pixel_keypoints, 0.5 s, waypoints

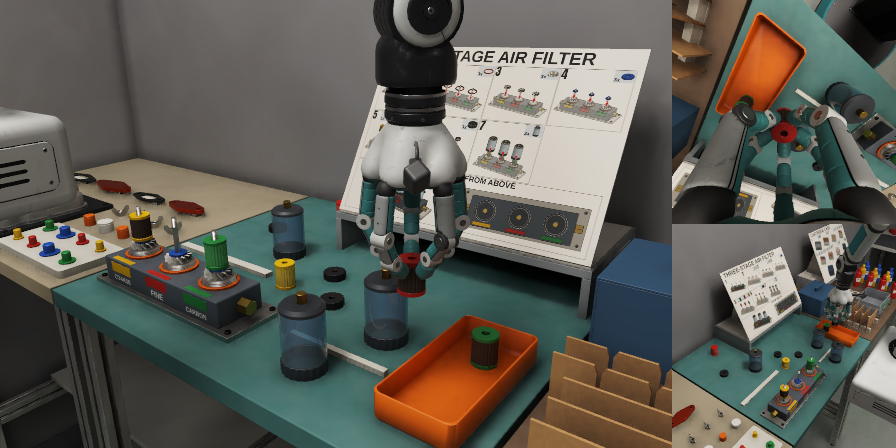R 82 38 634, 2 94 34, -50 -28 82, 24, tips 0 -20 146, 19 -6 146, 12 16 146, -12 16 146, -19 -6 146. Base. Camera 391, -3 -94 -33

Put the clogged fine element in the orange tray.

R633467470637639481617623463t500510495i484505491m490487491r510488492l515505491 B500500500
